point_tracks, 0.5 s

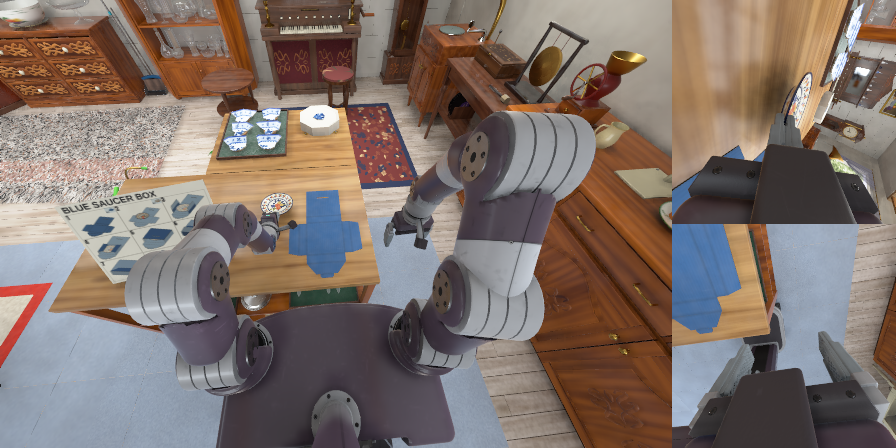R 208 48 697, 0 56 83, 99 -11 7, 94. L -246 -35 912, -7 -44 90, -4 -90 -44, 3. Base. Camera 796, 0 -55 -83
0: (413.4, 215.8, 0.597)
1: (384.2, 240.5, 0.693)
2: (419.9, 236.3, 0.701)
10: (268.6, 228.1, 0.804)
11: (273.8, 211.9, 0.906)
12: (274.7, 217.0, 0.917)
base: (0.000, 0.000, 0.000)

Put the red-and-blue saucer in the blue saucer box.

0: (405.6, 208.9, 0.615)
1: (380.4, 238.4, 0.702)
2: (410.7, 225.4, 0.728)
10: (280.7, 236.0, 0.784)
11: (284.8, 218.5, 0.887)
12: (285.5, 223.0, 0.896)
